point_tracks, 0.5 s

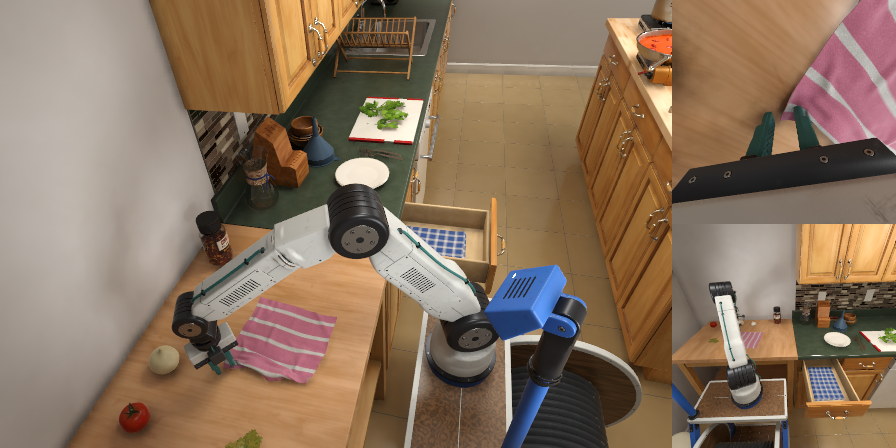R -285 360 1126, 14 71 68, 83 -46 31, 27. Camera 1924, -8 -75 -66
0: (207.2, 339.0, 1.044)
1: (214.8, 369.4, 1.119)
2: (231.7, 359.0, 1.134)

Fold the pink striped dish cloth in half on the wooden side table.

0: (208.2, 340.2, 1.049)
1: (215.7, 370.4, 1.123)
2: (232.5, 360.1, 1.138)
